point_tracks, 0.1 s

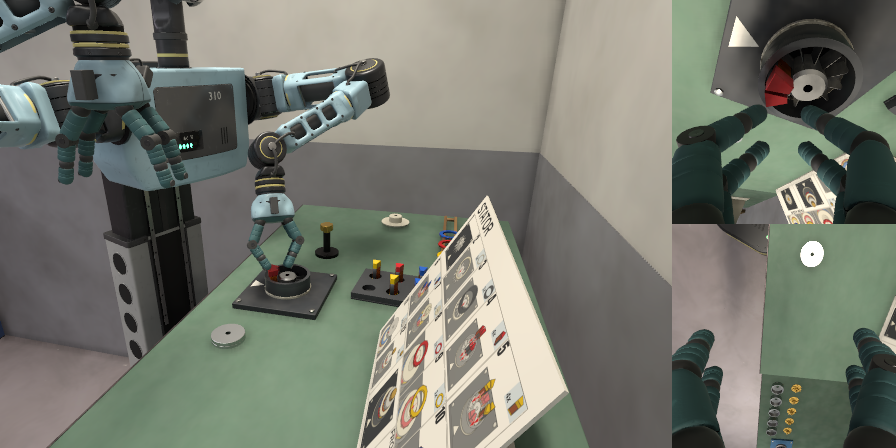R -269 -66 548, 0 94 35, 99 4 -11, 112, tips 19 -66 131, 19 66 131, -19 66 131, -19 -66 131. L -116 75 851, 10 99 -5, 97 -8 24, 27, tips 18 22 131, 19 -22 131, -19 -21 131, -19 21 131. Base. Camera 451, 0 -94 -35
0: (105.2, 70.6, 0.506)
1: (74.4, 169.4, 0.555)
2: (172.1, 172.4, 0.541)
3: (0.019, -0.066, 0.131)
4: (0.019, 0.066, 0.131)
5: (-0.019, 0.066, 0.131)
6: (-0.019, -0.066, 0.131)
10: (270.5, 200.4, 0.857)
11: (287.9, 259.6, 0.857)
12: (264.0, 262.1, 0.846)
13: (0.018, 0.022, 0.131)
14: (0.019, -0.022, 0.131)
15: (-0.019, -0.021, 0.131)
16: (-0.019, 0.021, 0.131)
base: (0.000, 0.000, 0.000)

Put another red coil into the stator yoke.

0: (105.7, 70.5, 0.506)
1: (74.7, 169.2, 0.555)
2: (172.4, 172.3, 0.541)
10: (296.9, 193.7, 0.840)
11: (317.9, 252.8, 0.846)
12: (294.5, 256.7, 0.828)
15: (-0.019, -0.022, 0.131)
16: (-0.019, 0.022, 0.131)
